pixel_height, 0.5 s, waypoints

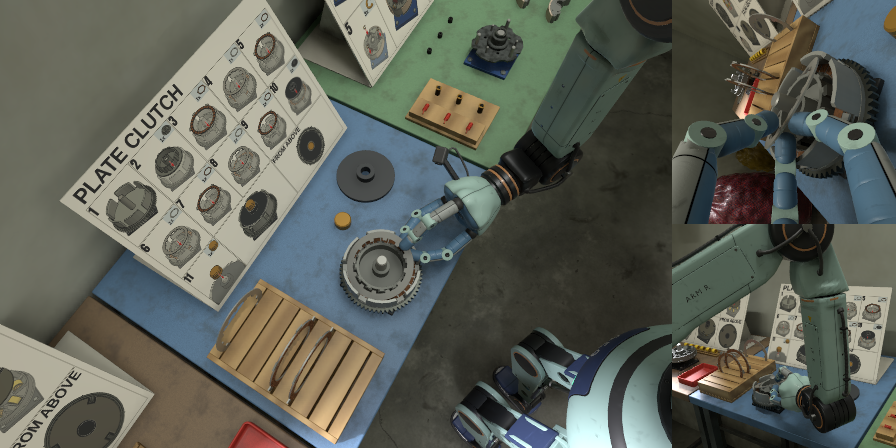R 77 667 258, -84 22 -49, 21 97 9, 9, tips 0 -14 147, 10 7 146, -10 7 147. Base. Camera 747, -5 91 41, 100 6 0

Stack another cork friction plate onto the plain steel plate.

R424236080500500500499t500500500i501500500m499500500
